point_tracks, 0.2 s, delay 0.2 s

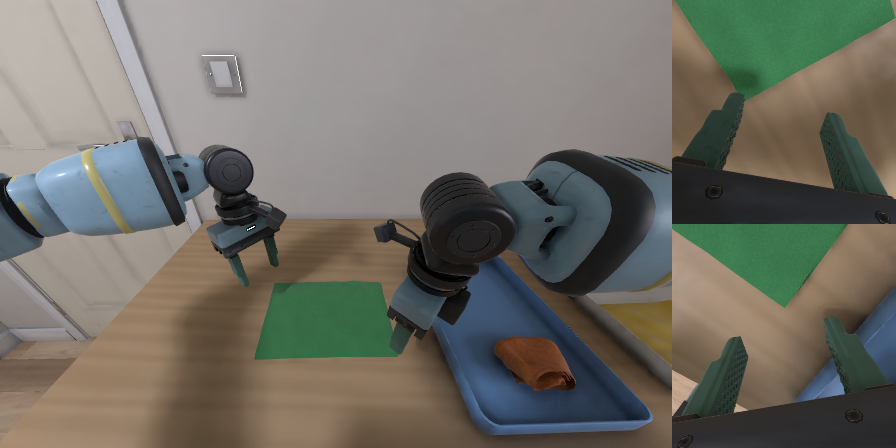R 112 159 347, -6 80 60, 65 -42 63, 60. L -156 93 457, 9 87 49, -65 42 -63, 60. Base. Head 0 32. Camera 1173, 0 -85 -53
0: (431.7, 274.7, 0.275)
1: (394.8, 345.9, 0.322)
2: (418.2, 308.7, 0.372)
10: (240.9, 216.7, 0.398)
11: (240.3, 280.0, 0.432)
12: (274.4, 258.5, 0.482)
base: (0.000, 0.000, 0.000)
head: (0.000, 0.559)

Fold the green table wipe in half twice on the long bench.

0: (387.1, 278.6, 0.273)
1: (352.3, 345.0, 0.325)
2: (389.9, 315.8, 0.365)
10: (282.2, 207.8, 0.432)
11: (274.5, 265.7, 0.468)
12: (307.5, 251.0, 0.508)
